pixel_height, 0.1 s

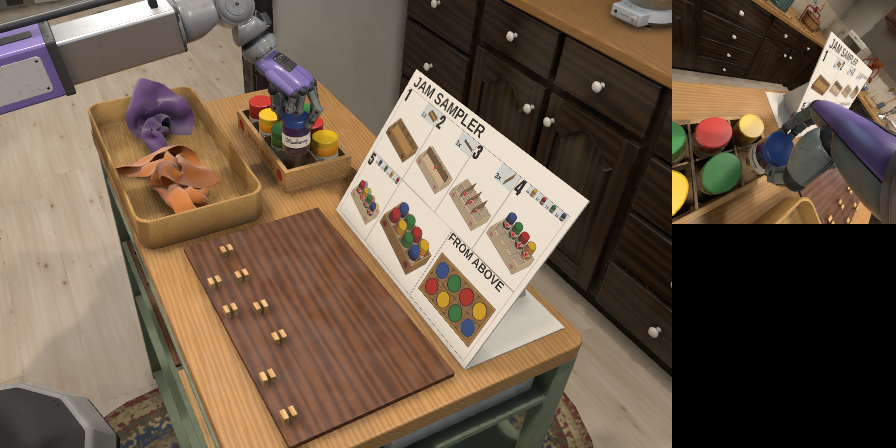R -61 625 1091, 0 100 0, 93 0 -37, 45, tips 16 15 122, 24 75 123, 7 75 123, -8 29 64, -17 31 56. Base. Camera 769, 1 63 78, 100 -2 0

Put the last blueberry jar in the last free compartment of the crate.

R295130114500500500485t501521495i499488498m500487496r500500499l501500501 B500500500
